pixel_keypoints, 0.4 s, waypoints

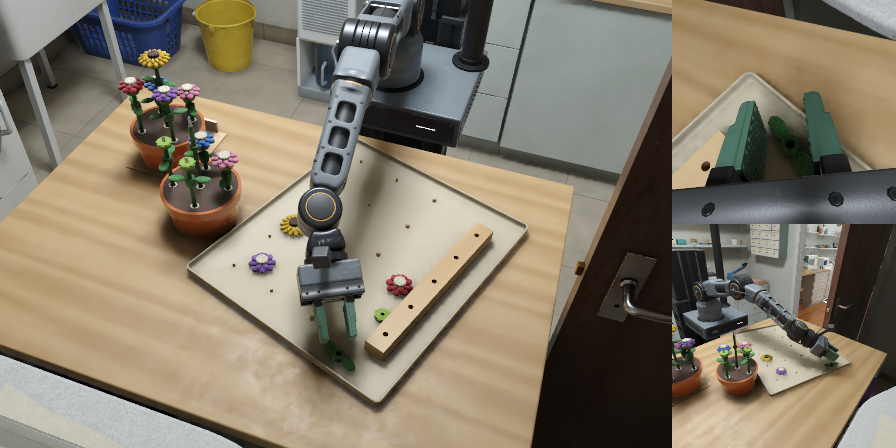R 2 162 1000, 15 95 -28, -98 12 -14, 31. Base. Camera 898, 2 -70 -71

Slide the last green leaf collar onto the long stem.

R491555505519666504486673504 B500500500
